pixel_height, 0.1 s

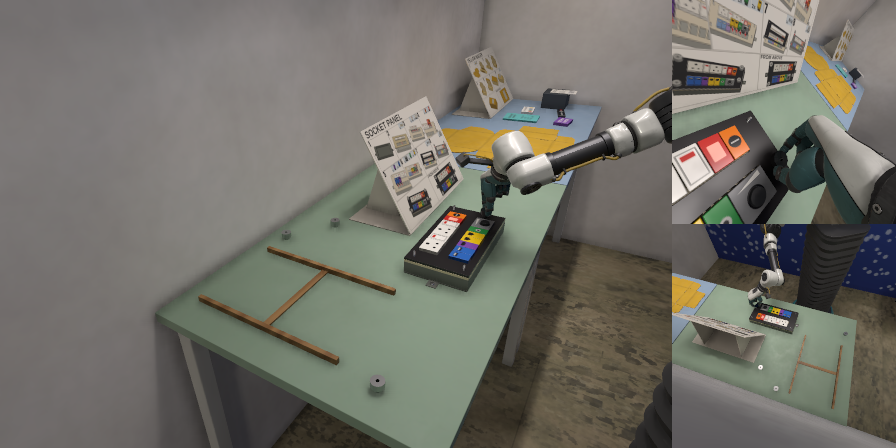R 370 534 1014, 0 100 0, 13 0 99, 8, tips 13 31 124, 15 63 125, 6 45 63, -10 43 56, -22 42 51. Base. Camera 599, -2 48 87, 100 4 0

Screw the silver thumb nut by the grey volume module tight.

R486208065500504500492t514529488i505476490m500500500r500500500l500500500 B500500500
